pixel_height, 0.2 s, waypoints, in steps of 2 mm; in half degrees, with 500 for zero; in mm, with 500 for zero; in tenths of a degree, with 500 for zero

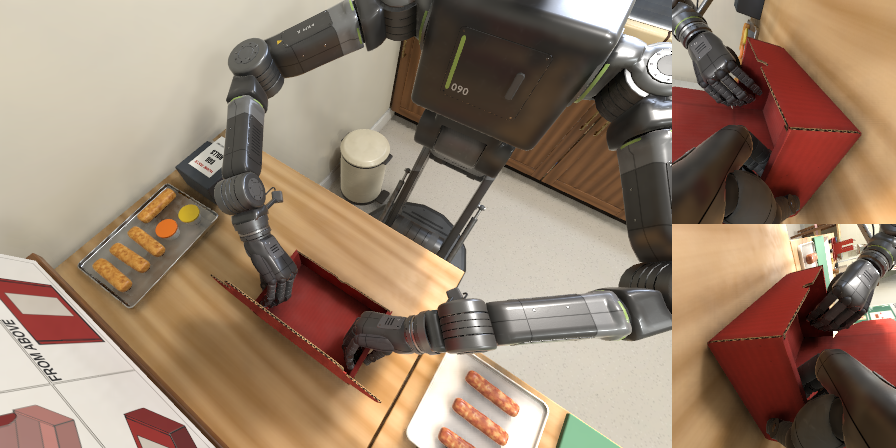R -140 640 181, -28 81 -51, 86 -2 -51, 4, tips 16 34 124, 24 53 125, 5 53 124, -12 53 120, -27 55 108. L 45 640 65, -32 83 -46, 83 1 -56, 4, tips 14 -35 125, 17 -53 125, 3 -54 125, -13 -54 122, -29 -53 109. Base. Camera 1539, -1 88 48, 100 1 0

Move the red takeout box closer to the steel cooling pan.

R272294448500500500496t503528488i496482491m500496497r500497499l500499500 L362353448501499502496t503467485i502515493m501507497r501506498l500502499 B501500500
